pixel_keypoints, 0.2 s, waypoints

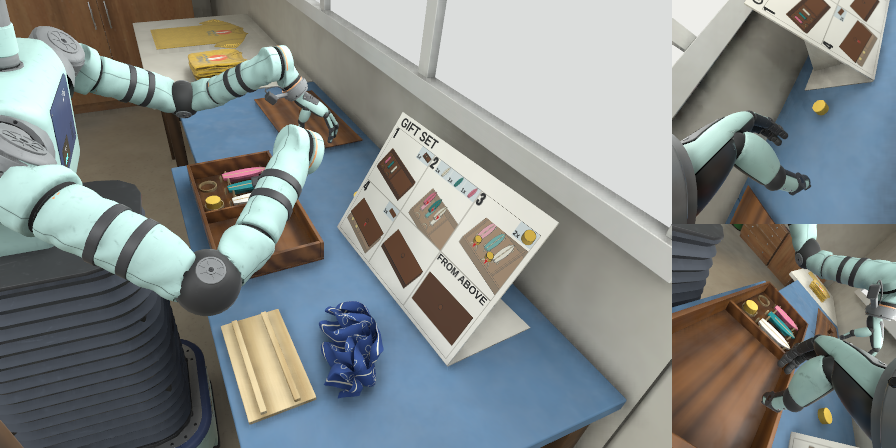R -115 -46 972, -3 78 62, -34 -59 73, 39, tips 13 14 105, 18 65 105, 3 65 105. L -49 -220 1162, -3 78 62, -100 -8 6, 56, tips 13 -5 105, 18 -74 105, 3 -74 105. Base. Camera 677, 2 -79 -62

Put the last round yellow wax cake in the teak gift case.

R463403475468489478461468474t500502500i500498500m500499500 L492318490475384491508387489t500500500i500500500m500500500 B500500500
